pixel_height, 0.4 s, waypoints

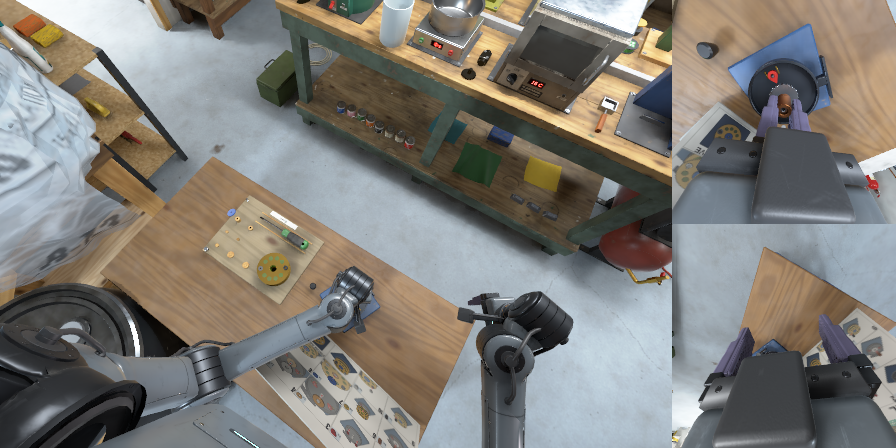R 330 713 39, 0 100 0, 5 0 -100, 94. L 44 888 126, 0 100 0, 100 0 -2, 20. Base. Camera 965, 0 93 38, 100 0 0

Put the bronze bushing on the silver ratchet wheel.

R480325252 L350298071500500500481 B500500500
